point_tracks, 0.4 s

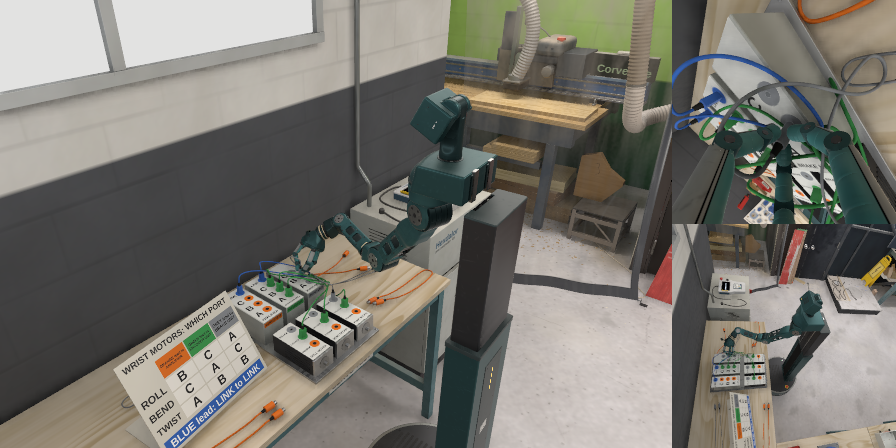R -134 176 1999, -42 90 8, 88 43 -21, 11, tips 0 -13 152, 11 6 151, -14 8 151. Base. Camera 1252, -2 -88 -48
0: (313.3, 240.4, 1.989)
1: (297.0, 266.5, 2.002)
2: (304.0, 270.0, 1.995)
3: (0.000, -0.013, 0.152)
4: (0.011, 0.006, 0.151)
5: (-0.014, 0.008, 0.151)
base: (0.000, 0.000, 0.000)

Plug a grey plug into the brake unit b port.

0: (310.9, 242.0, 1.984)
1: (297.6, 269.3, 2.002)
2: (302.2, 271.4, 1.997)
3: (0.000, 0.005, 0.141)
4: (-0.012, -0.006, 0.136)
5: (0.010, -0.006, 0.135)
